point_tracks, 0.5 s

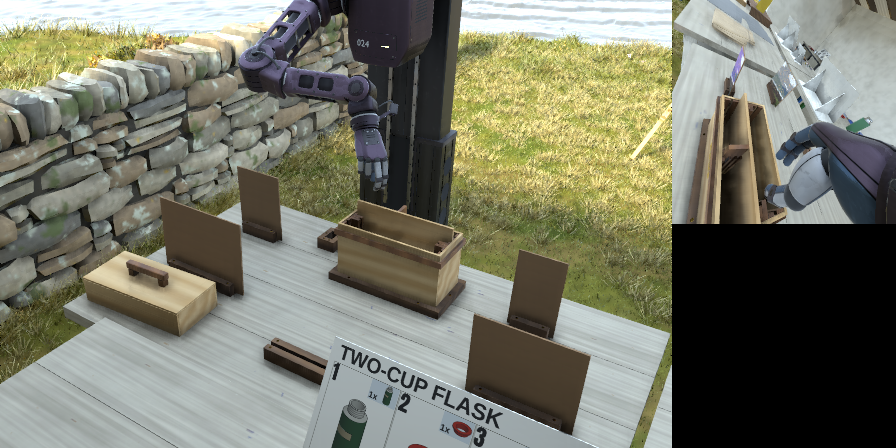R 89 -94 1493, 0 87 50, 24 48 -84, 31, tips 13 17 104, 20 61 105, 6 61 105, -9 34 55, -18 33 50. Base. Camera 893, 1 -87 -49
0: (376.6, 130.0, 1.434)
1: (371.7, 175.7, 1.515)
2: (378.3, 185.6, 1.472)
3: (0.013, 0.017, 0.104)
4: (0.020, 0.061, 0.105)
5: (0.006, 0.061, 0.105)
6: (-0.009, 0.034, 0.055)
7: (-0.018, 0.033, 0.050)
base: (0.000, 0.000, 0.000)

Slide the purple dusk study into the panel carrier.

0: (376.5, 130.1, 1.434)
1: (371.7, 175.9, 1.515)
2: (378.2, 185.7, 1.472)
3: (0.012, 0.017, 0.104)
7: (-0.017, 0.033, 0.050)
base: (-0.005, 0.045, 0.000)
